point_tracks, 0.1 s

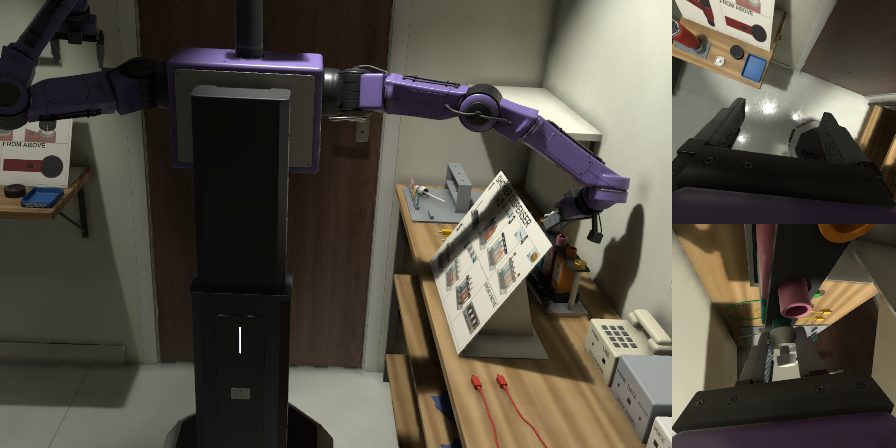R 545 -3 1712, -30 37 88, -93 12 -36, 31. L -652 -418 1749, -20 64 74, 97 2 24, 94. Base. Camera 828, 5 -91 -41
0: (584.0, 202.9, 1.606)
1: (562.4, 220.6, 1.721)
2: (545.9, 223.0, 1.703)
10: (74.3, 17.7, 1.660)
11: (101.8, 60.1, 1.763)
12: (54.2, 56.8, 1.735)
base: (0.000, 0.000, 0.000)

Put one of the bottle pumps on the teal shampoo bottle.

0: (583.8, 203.3, 1.608)
1: (557.3, 222.0, 1.717)
2: (550.8, 222.9, 1.710)
10: (74.9, 17.5, 1.660)
11: (102.3, 60.0, 1.763)
12: (54.7, 56.5, 1.735)
